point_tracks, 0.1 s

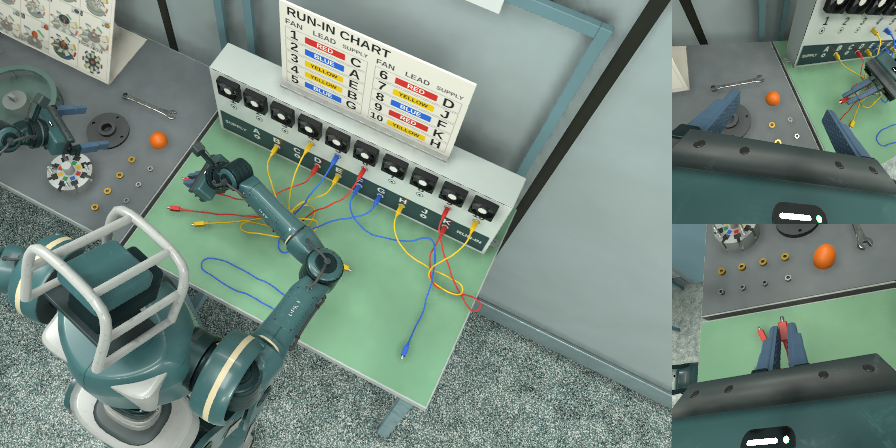R -367 -110 1690, -67 2 74, 42 -82 40, 11. L -589 -234 1611, 67 -20 71, 57 75 -33, 110. Base. Camera 1593, 4 -43 -90
0: (215.3, 176.1, 1.601)
1: (186.9, 184.2, 1.684)
2: (193.0, 174.6, 1.696)
10: (42.0, 131.1, 1.526)
11: (103.3, 145.4, 1.590)
12: (79.0, 107.5, 1.633)
base: (0.000, 0.000, 0.000)

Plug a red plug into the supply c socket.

0: (220.4, 178.4, 1.583)
1: (195.0, 180.2, 1.674)
2: (200.2, 174.6, 1.681)
10: (42.0, 131.1, 1.526)
11: (103.3, 145.4, 1.590)
12: (79.0, 107.4, 1.633)
